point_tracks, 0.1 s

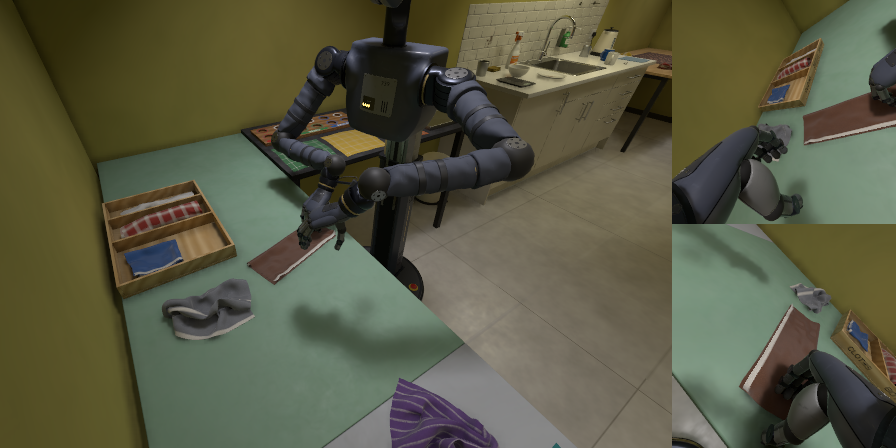R -57 12 1153, 2 78 62, -64 49 -59, 42, tips 15 -2 125, 21 55 125, 4 55 125, -12 57 122, -28 74 109. L -33 47 836, -9 82 57, 98 19 -11, 60, tips 15 -9 124, 21 -84 125, 4 -85 125, -12 -85 122, -27 -87 109. Base. Camera 732, 2 -79 -61
0: (317.2, 198.2, 1.078)
1: (324.7, 222.2, 1.171)
2: (312.9, 231.0, 1.135)
3: (0.015, -0.002, 0.125)
4: (0.021, 0.055, 0.125)
5: (0.004, 0.055, 0.125)
6: (-0.012, 0.057, 0.122)
7: (-0.028, 0.074, 0.109)
10: (325.4, 201.2, 0.768)
11: (337.3, 244.6, 0.831)
12: (306.7, 238.5, 0.840)
13: (0.015, -0.009, 0.124)
14: (0.021, -0.084, 0.125)
15: (0.004, -0.085, 0.125)
16: (-0.012, -0.085, 0.122)
17: (-0.027, -0.087, 0.109)
base: (0.000, 0.000, 0.000)

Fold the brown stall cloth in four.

0: (322.7, 197.8, 1.084)
1: (329.6, 222.1, 1.177)
2: (317.3, 230.4, 1.140)
4: (0.021, 0.056, 0.126)
5: (0.003, 0.056, 0.125)
7: (-0.027, 0.074, 0.110)
10: (325.4, 201.2, 0.767)
11: (337.3, 244.6, 0.831)
12: (306.7, 238.5, 0.840)
17: (-0.028, -0.087, 0.109)
